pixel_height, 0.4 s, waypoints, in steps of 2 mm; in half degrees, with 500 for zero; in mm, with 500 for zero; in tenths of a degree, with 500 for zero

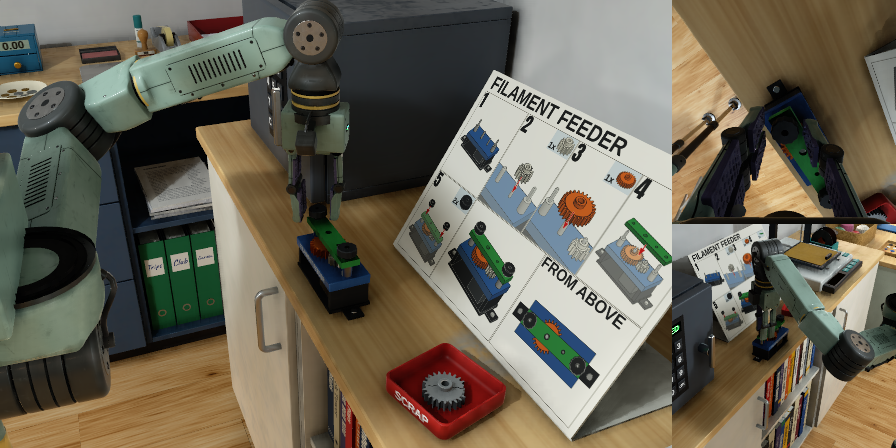R -28 444 824, 0 100 0, 99 0 -15, 37. Base. Camera 1405, 0 50 87, 100 0 0

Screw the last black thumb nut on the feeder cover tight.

R317204480500500500463 B500500500
